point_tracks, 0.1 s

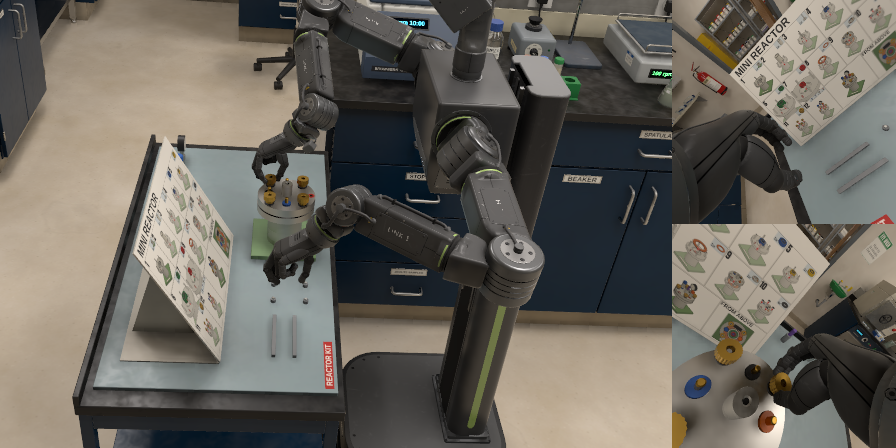R -151 -105 1838, -8 81 57, -99 -12 2, 16, tips 6 24 103, 21 50 104, 9 56 106, -8 36 47, -18 35 43. L -87 99 1489, -8 82 57, 100 4 8, 33, tips 12 -17 104, 20 -62 106, 5 -62 105, -8 -34 55, -18 -33 50. Base. Camera 1146, 8 -82 -57
0: (271.3, 131.2, 1.769)
1: (277.1, 178.1, 1.838)
2: (261.5, 176.3, 1.838)
3: (0.006, 0.024, 0.103)
4: (0.021, 0.050, 0.104)
5: (0.009, 0.056, 0.106)
6: (-0.008, 0.036, 0.047)
7: (-0.018, 0.035, 0.043)
10: (291.7, 223.9, 1.420)
11: (302.5, 276.9, 1.491)
12: (274.3, 275.9, 1.487)
13: (0.012, -0.017, 0.104)
14: (0.020, -0.062, 0.106)
15: (0.005, -0.062, 0.105)
16: (-0.008, -0.034, 0.055)
17: (-0.018, -0.033, 0.050)
base: (0.000, 0.000, 0.000)

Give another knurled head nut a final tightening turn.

0: (271.5, 130.4, 1.771)
1: (274.0, 177.0, 1.840)
2: (265.1, 175.7, 1.841)
3: (0.022, 0.057, 0.088)
4: (0.017, 0.037, 0.099)
5: (0.004, 0.034, 0.095)
6: (-0.008, 0.035, 0.047)
10: (291.8, 223.3, 1.421)
11: (302.5, 276.3, 1.492)
12: (274.5, 275.3, 1.487)
13: (0.012, -0.016, 0.104)
